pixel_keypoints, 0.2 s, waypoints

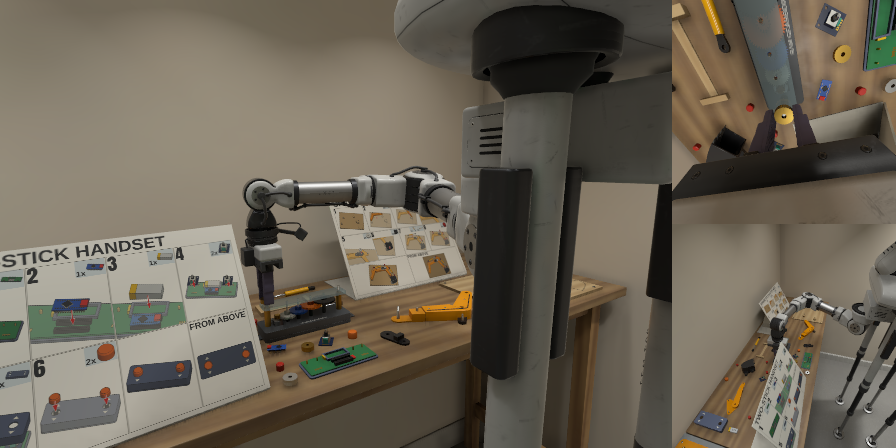R -152 158 819, 3 98 17, 47 13 -87, 25. Base. Camera 379, -3 -99 -17

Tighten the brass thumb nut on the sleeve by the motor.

R426526498426601506434613490
